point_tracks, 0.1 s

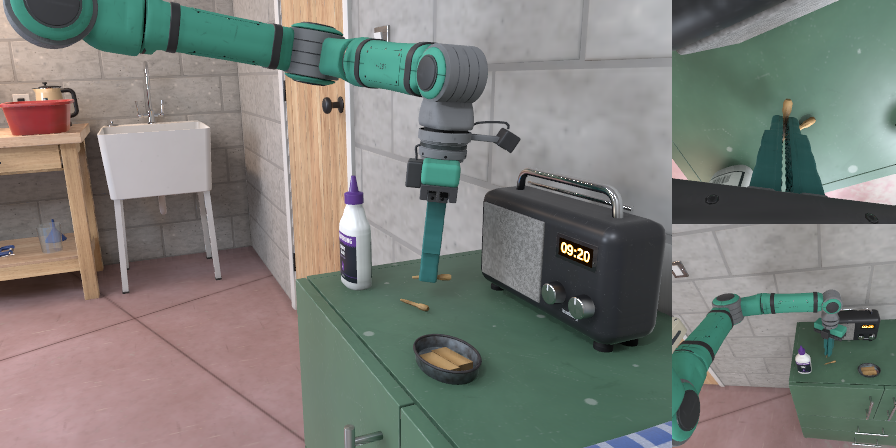R 133 68 810, -6 96 28, -18 26 -95, 5. Camera 1129, -3 -96 -26
0: (437.2, 188.7, 0.777)
1: (427.9, 267.5, 0.822)
2: (427.5, 273.4, 0.799)

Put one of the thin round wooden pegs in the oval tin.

0: (442.4, 190.1, 0.750)
1: (432.0, 271.5, 0.795)
2: (429.5, 276.4, 0.777)
